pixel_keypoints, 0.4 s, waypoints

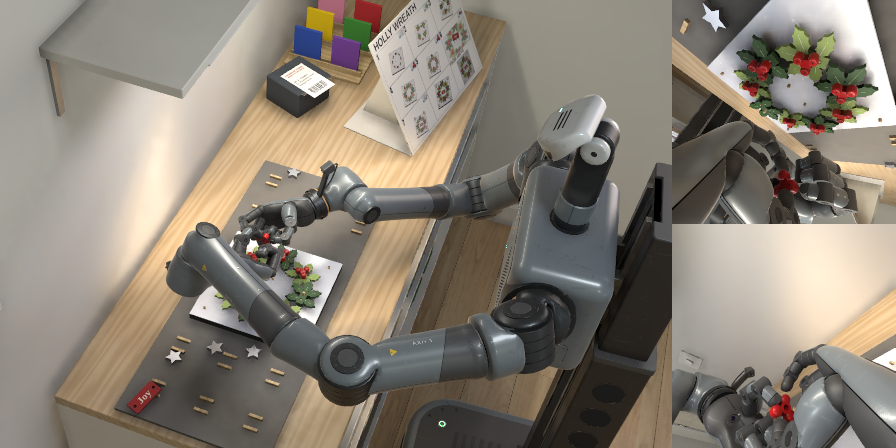R -146 34 1766, -33 68 -66, -93 -11 36, 19, tips 17 21 108, 26 70 109, 6 43 71, -13 40 63. L -132 27 1771, 38 -69 61, -59 -69 -41, 9, tips 18 -28 108, 25 -62 109, 6 -44 67, -13 -42 59. Base. Camera 1486, 7 -68 -73

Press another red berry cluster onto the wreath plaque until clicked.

R461428528t500501500i500499500m500500504r500500503 L404586500428513501435525499t500498499i500503498m500500500r500500500 B500500500
